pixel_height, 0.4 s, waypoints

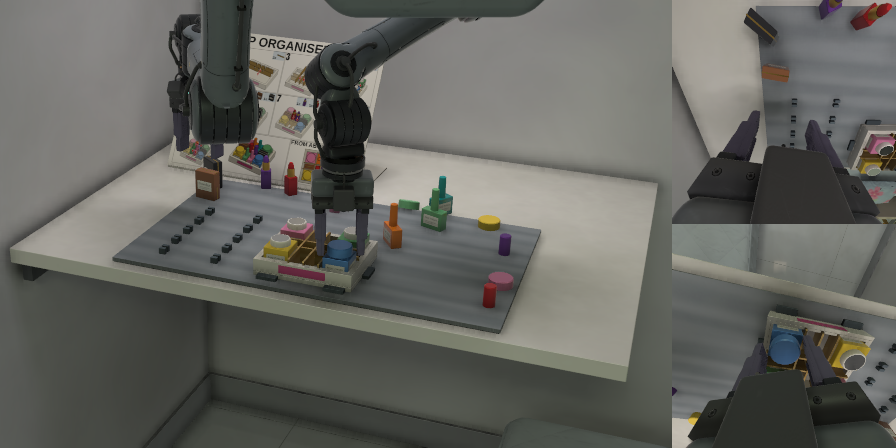R 27 695 1502, 1 100 0, -100 1 -6, 53. L -231 634 1781, 0 100 0, 87 0 -49, 66. Base. Camera 767, 1 40 92, 100 -3 0

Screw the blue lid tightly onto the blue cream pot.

R339245072500457500500 L199146133 B500500500
